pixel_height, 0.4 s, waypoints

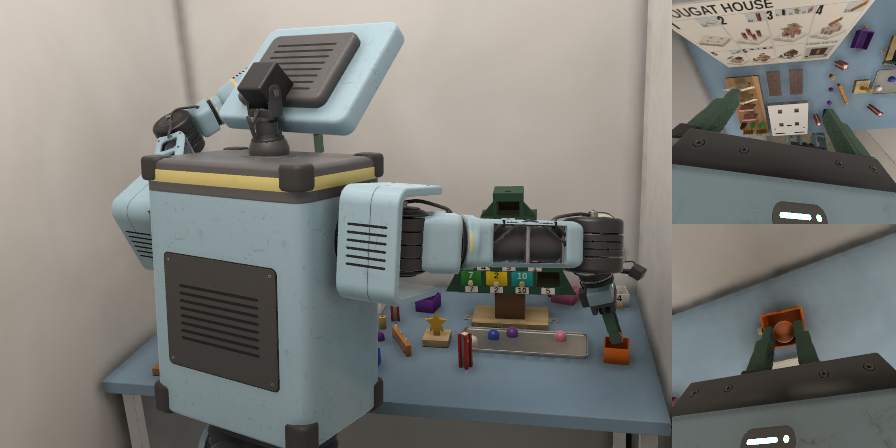R 536 709 1407, 28 96 -11, -36 0 -93, 26. L -120 350 1783, 0 100 0, 83 0 -55, 110. Base. Camera 765, -2 28 96, 100 8 0

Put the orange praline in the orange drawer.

R616338044500500500497 L299157415 B500500500
